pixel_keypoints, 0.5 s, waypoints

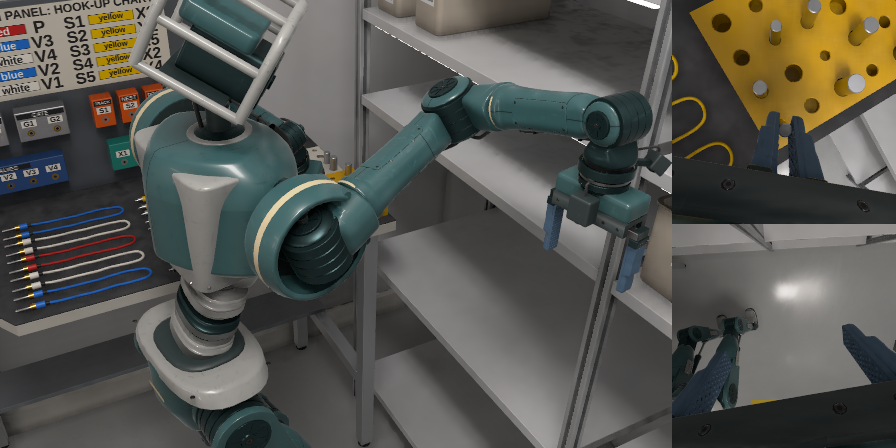R 341 50 976, 1 84 54, 59 43 -68, 110. L -74 -62 1664, 13 54 83, 96 14 -24, 11. Base. Camera 936, -1 -84 -54

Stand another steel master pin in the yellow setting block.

R764438500 L460416502472464503464461501 B500500500
